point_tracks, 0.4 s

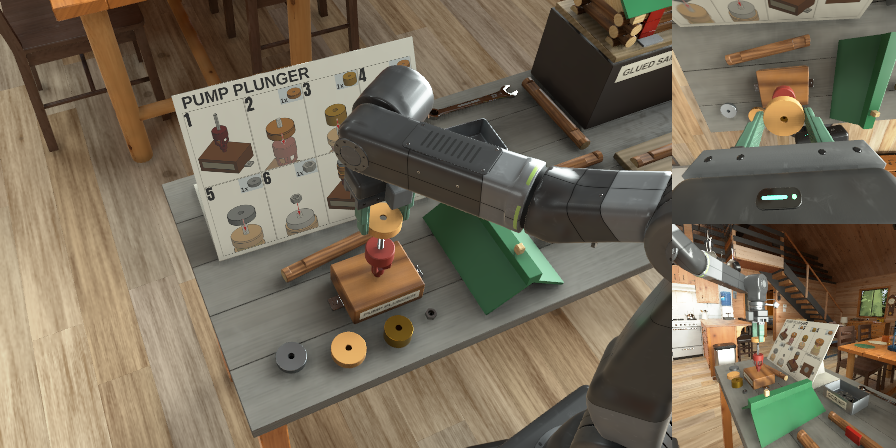R 70 -9 946, 0 60 80, 91 -33 25, 56. Base. Camera 952, 1 -60 -80
0: (387.8, 162.4, 0.850)
1: (359.2, 225.5, 0.937)
2: (405.2, 208.8, 0.955)
base: (0.000, 0.000, 0.000)

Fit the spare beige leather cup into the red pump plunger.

0: (387.8, 168.0, 0.858)
1: (364.0, 228.4, 0.947)
2: (400.5, 215.0, 0.962)
